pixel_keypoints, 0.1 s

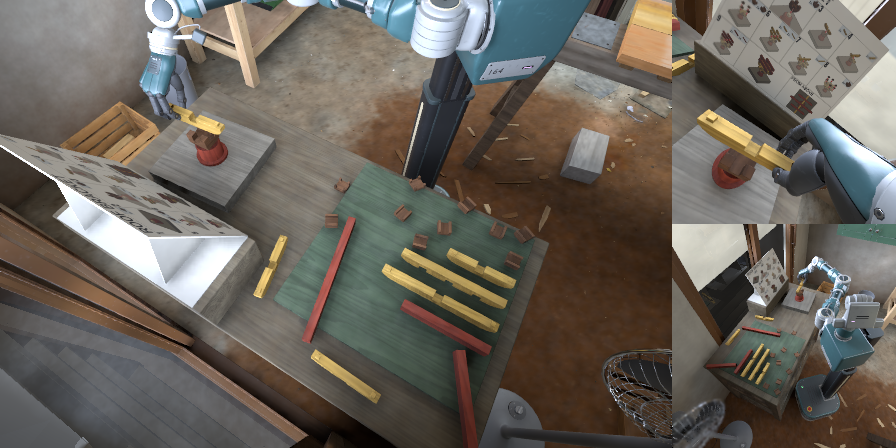R -403 -290 921, 6 49 87, -44 79 -42, 15, tips 15 32 124, 24 62 125, 6 62 125, -10 43 56, -22 42 51. Base. Camera 1707, 0 -47 -88

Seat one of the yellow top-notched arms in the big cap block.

R321274508346330504341337511t501514496i499492498m499493497r500500500l501499501 B500500500
